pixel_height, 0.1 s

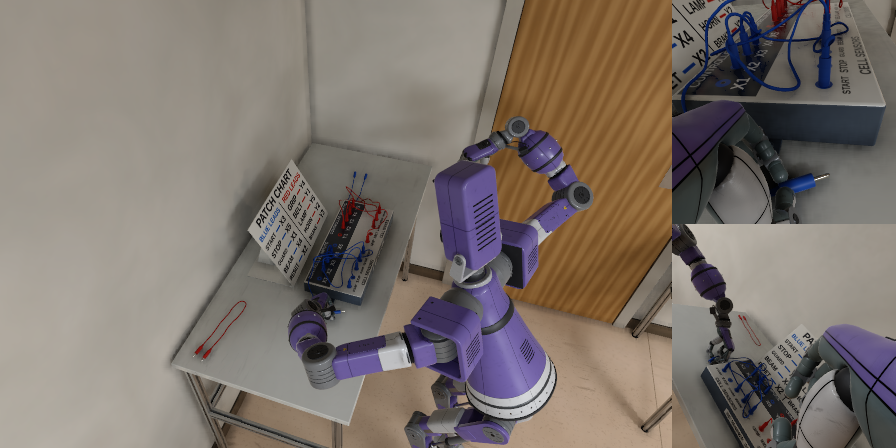R 431 1047 1287, -26 96 -7, -93 -27 -25, 10, tips 17 29 107, 18 65 107, 6 43 75, -10 41 66. L -19 1463 1030, 45 89 6, 13 0 -99, 1, tips 18 -34 107, 18 -56 109, 7 -44 63, -10 -42 56. Base. Camera 1466, 0 70 71, 100 1 0

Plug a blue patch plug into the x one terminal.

R465175419500500500501t500500500i500500500m499500500r500500500 L332309023500500500499t500495497i501506497m500500501r500500500
